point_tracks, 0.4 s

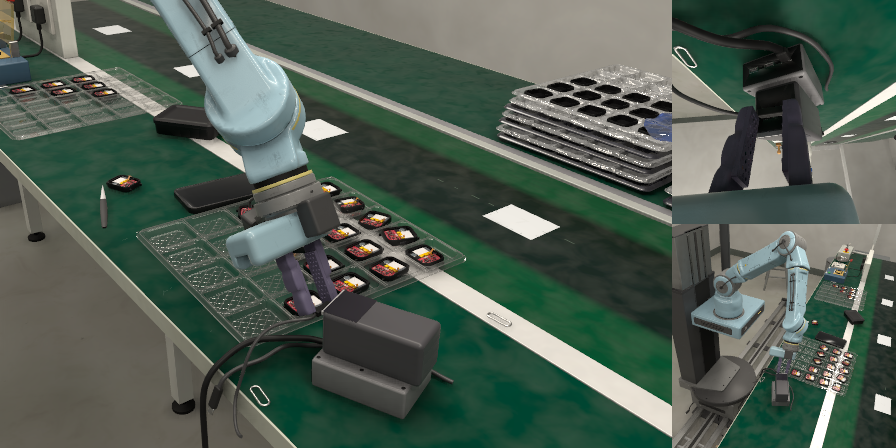R -13 68 746, 34 94 9, 66 -31 68, 22. Camera 484, 2 -88 -47
0: (280.6, 178.4, 0.735)
1: (307.4, 299.0, 0.732)
2: (335.5, 283.7, 0.760)

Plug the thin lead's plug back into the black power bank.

0: (281.3, 179.3, 0.733)
1: (312.2, 298.1, 0.734)
2: (333.9, 286.0, 0.756)
